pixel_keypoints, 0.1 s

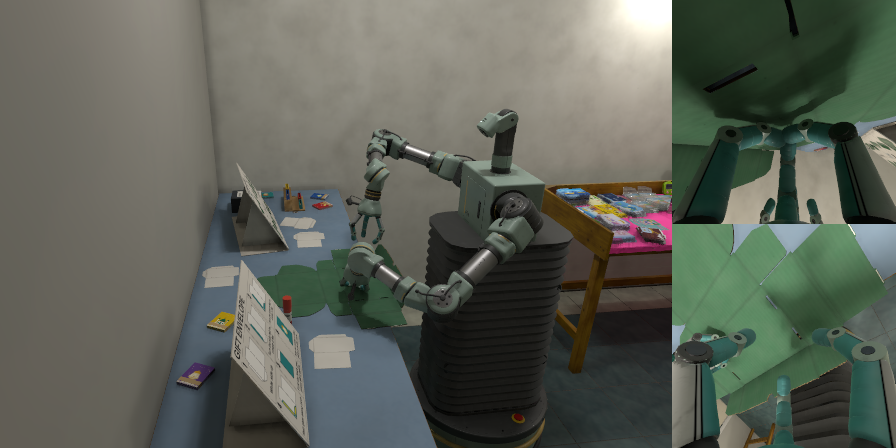R 105 49 1847, -18 95 25, 85 3 52, 72, tips 0 -44 146, 38 22 145, -38 22 145. L 68 211 1736, -4 45 89, -97 20 -15, 0, tips 0 6 131, 1 -5 131, -9 0 132. Base. Camera 896, 0 -92 -40

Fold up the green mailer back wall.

R522466517507512524534513505t500499501i502501501m499501501 L521566498515586498522583499t500487490i486512485m521507483 B500500500
